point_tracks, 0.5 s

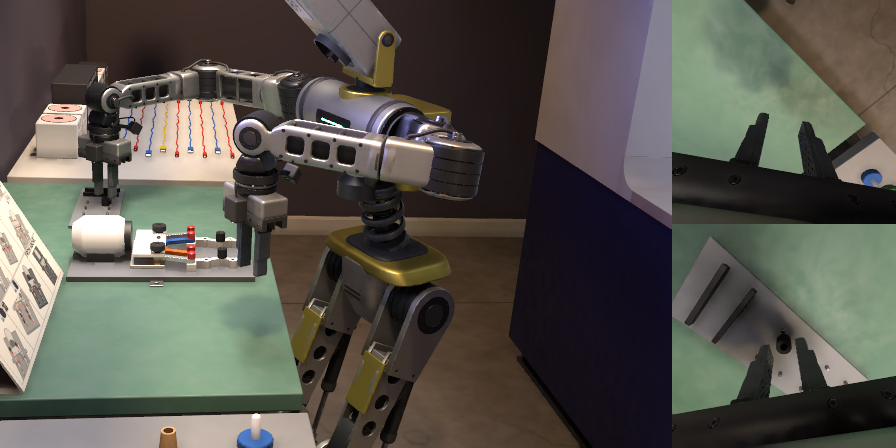R -514 -74 1936, -7 94 33, 90 20 -39, 27. L -131 61 1358, -7 94 33, 62 31 -72, 35. Base. Camera 1547, 7 -94 -33
0: (103.6, 137.3, 1.896)
1: (96.2, 187.7, 1.945)
2: (113.0, 191.7, 1.927)
10: (254.4, 189.1, 1.318)
11: (260.9, 268.2, 1.338)
12: (241.6, 256.3, 1.378)
base: (0.000, 0.000, 0.000)

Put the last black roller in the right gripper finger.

0: (103.6, 145.2, 1.902)
1: (96.3, 195.3, 1.951)
2: (113.0, 199.3, 1.933)
10: (254.4, 189.1, 1.318)
11: (260.8, 268.2, 1.338)
12: (241.6, 256.3, 1.378)
